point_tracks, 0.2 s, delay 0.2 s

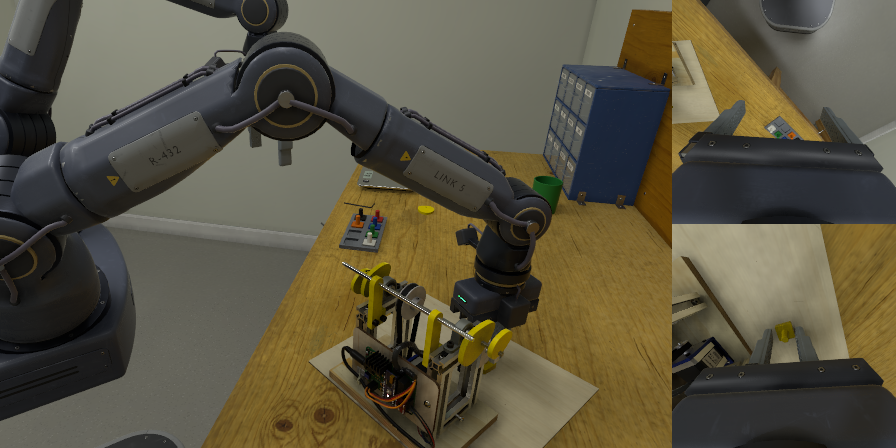R 214 184 671, -2 90 44, 92 -15 35, 32. L -117 -132 821, -2 90 44, -54 -38 75, 110. Camera 1308, 1 -90 -44
0: (498.0, 280.5, 0.618)
1: (468.6, 355.2, 0.662)
2: (498.1, 346.2, 0.680)
10: (265.1, 77.4, 0.768)
11: (253.5, 138.8, 0.870)
12: (285.3, 158.1, 0.772)

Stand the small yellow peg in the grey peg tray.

0: (497.9, 280.5, 0.618)
1: (477.8, 352.4, 0.668)
2: (489.2, 348.9, 0.675)
10: (265.0, 77.4, 0.768)
11: (253.6, 138.9, 0.870)
12: (285.3, 158.1, 0.772)
